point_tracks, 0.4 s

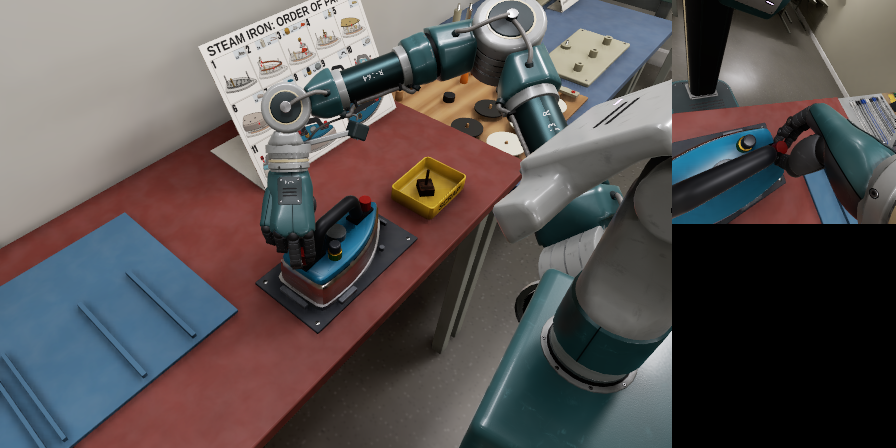R -51 45 786, 1 69 73, 3 73 -69, 9, tips 15 33 124, 24 56 125, 6 58 125, -10 43 56, -22 42 51. Base. Camera 707, 0 -69 -72
0: (297.9, 196.3, 0.699)
1: (302.6, 244.9, 0.796)
2: (302.2, 259.3, 0.776)
3: (0.015, 0.033, 0.124)
4: (0.024, 0.056, 0.125)
5: (0.006, 0.058, 0.125)
6: (-0.010, 0.043, 0.056)
7: (-0.022, 0.042, 0.051)
base: (0.000, 0.000, 0.000)

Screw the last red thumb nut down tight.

0: (297.9, 196.4, 0.699)
1: (302.6, 241.2, 0.802)
2: (302.2, 263.4, 0.771)
3: (0.015, 0.026, 0.124)
4: (0.024, 0.066, 0.126)
5: (0.006, 0.066, 0.126)
6: (-0.010, 0.042, 0.061)
7: (-0.022, 0.040, 0.055)
